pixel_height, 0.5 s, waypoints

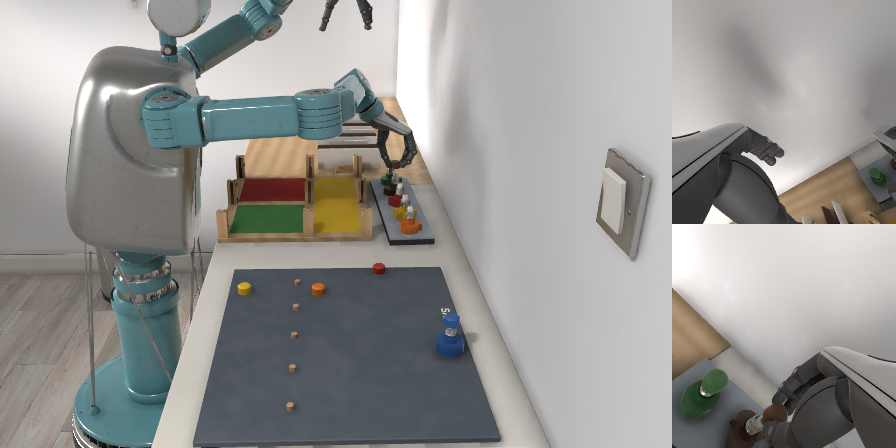R 147 547 1604, 3 100 1, 100 -3 6, 19, tips 15 30 124, 21 64 125, 4 64 125. L 24 238 1756, 0 100 0, -97 0 -25, 96, tips 15 12 123, 21 -106 124, 4 -106 125. Base. Camera 652, 0 41 91, 100 0 0

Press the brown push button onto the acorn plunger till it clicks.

R394165093500500500485t501506499i500494498m500499501 L345025413 B500500500
